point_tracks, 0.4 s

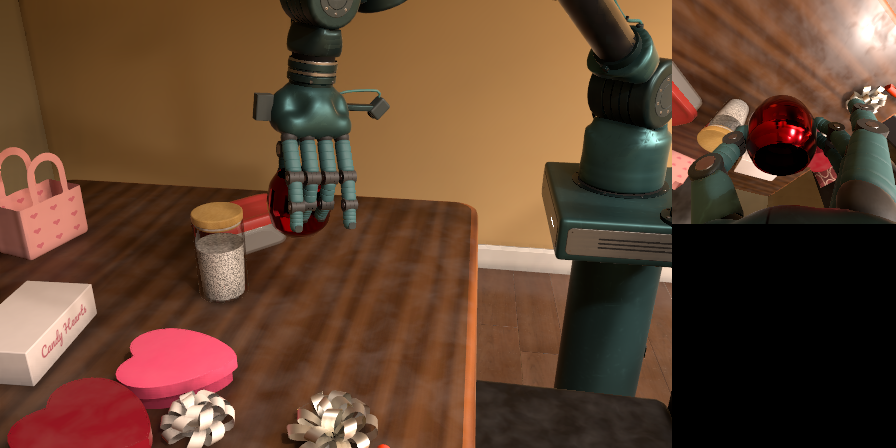R -46 -36 849, -11 93 35, 41 37 -84, 75, tips 0 -51 144, 35 79 145, 12 43 147, -12 43 147, -35 79 145. Camera 508, -2 -91 -41
0: (308.0, 102.6, 0.807)
1: (286.3, 183.6, 0.889)
2: (313.3, 208.1, 0.809)
3: (0.000, -0.051, 0.144)
4: (0.035, 0.079, 0.145)
5: (0.012, 0.043, 0.147)
6: (-0.012, 0.043, 0.147)
7: (-0.035, 0.079, 0.145)

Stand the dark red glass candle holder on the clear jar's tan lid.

0: (249.5, 75.7, 0.847)
1: (235.1, 156.8, 0.924)
2: (252.6, 174.4, 0.856)
3: (0.000, -0.029, 0.143)
5: (0.012, 0.025, 0.145)
6: (-0.012, 0.025, 0.145)
7: (-0.035, 0.078, 0.145)
